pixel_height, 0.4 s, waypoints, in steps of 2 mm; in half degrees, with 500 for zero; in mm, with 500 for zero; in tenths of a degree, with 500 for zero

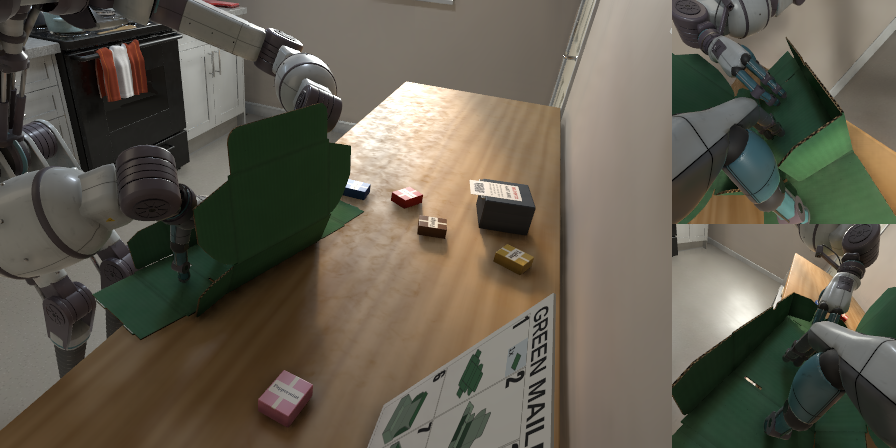R -207 536 728, -3 100 7, 51 -5 86, 95, tips 22 5 154, 30 118 157, 6 122 155. L -62 544 878, 16 98 -14, 55 2 84, 116, tips 23 10 152, 30 -122 156, 6 -130 155. Base. Camera 1416, 4 52 85, 100 -7 0

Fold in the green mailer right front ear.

R178248455509530483479t500509500i500492498m500483500 L289225432500500500496t503499500i500503500m500500500 B500500500
